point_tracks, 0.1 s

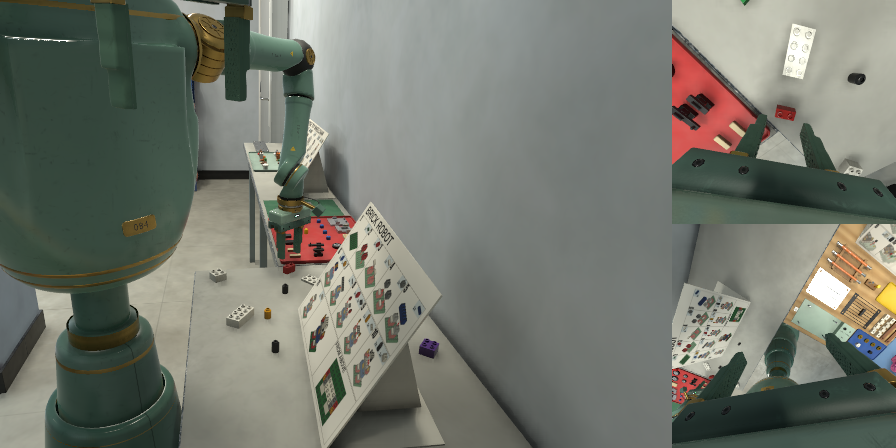R -131 -117 414, -6 94 34, -55 26 -79, 110. L -125 73 1269, -6 94 34, -64 23 -73, 48. Base. Camera 567, 6 -94 -34
0: (177.0, -69.3, 0.373)
1: (238.2, 86.8, 0.466)
2: (116.2, 91.7, 0.363)
10: (289.4, 207.5, 1.228)
11: (279.0, 253.7, 1.244)
12: (297.1, 246.9, 1.293)
base: (0.000, 0.000, 0.000)

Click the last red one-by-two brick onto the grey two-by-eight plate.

0: (177.0, -69.1, 0.373)
1: (238.2, 86.9, 0.466)
2: (116.1, 91.8, 0.363)
10: (289.6, 215.1, 1.233)
11: (279.2, 260.9, 1.250)
12: (297.3, 253.9, 1.299)
base: (0.000, 0.000, -0.001)
